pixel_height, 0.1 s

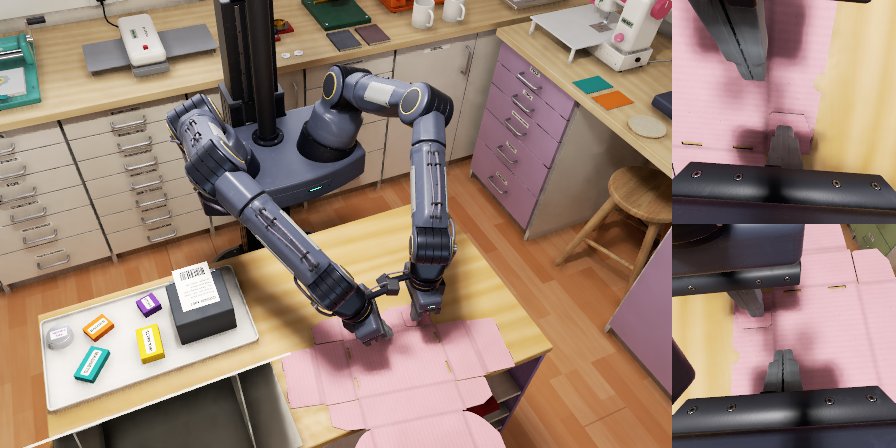R 129 1022 656, 53 84 12, 22 0 -98, 0. L 198 1030 707, 0 100 -1, -21 1 98, 0. Base. Camera 1051, 2 73 69, 100 -2 0

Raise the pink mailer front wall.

R391348030500500500505 L415314019500500500501 B500500500
